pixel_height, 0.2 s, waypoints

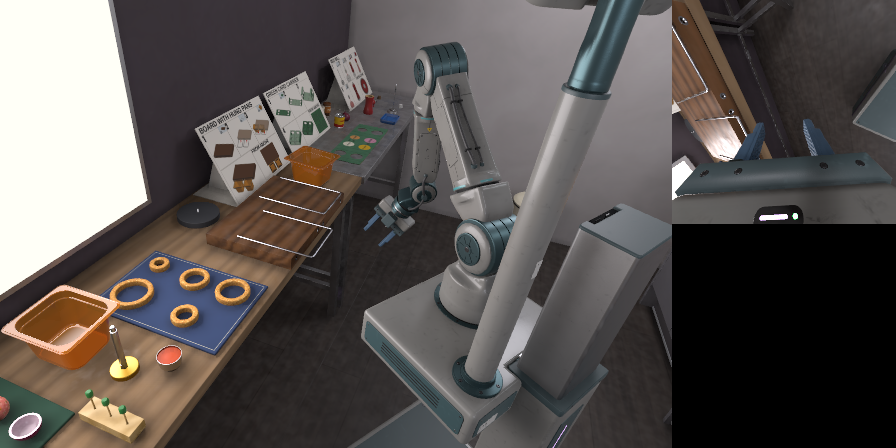R 171 752 1093, -47 86 18, 70 49 -52, 55. Base. Camera 833, 4 55 83, 100 -7 0

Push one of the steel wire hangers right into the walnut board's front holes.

R354230080512487508500 B500500500
